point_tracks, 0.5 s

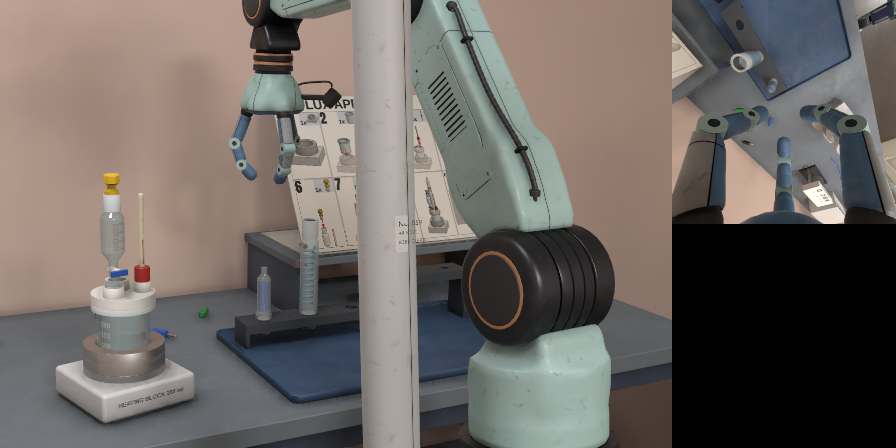R -99 -80 1459, -3 98 21, -52 16 -84, 42, tips 0 -29 146, 25 15 146, -25 15 146. Base. Camera 1403, 3 -98 -21
0: (271.6, 91.3, 1.434)
1: (281.8, 168.3, 1.485)
2: (258.2, 172.9, 1.433)
3: (0.000, -0.029, 0.146)
4: (0.025, 0.015, 0.146)
5: (-0.025, 0.015, 0.146)
base: (0.000, 0.000, 0.000)

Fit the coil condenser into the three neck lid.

0: (296.9, 105.2, 1.483)
1: (300.9, 178.4, 1.538)
2: (289.9, 184.7, 1.479)
5: (-0.025, 0.014, 0.146)
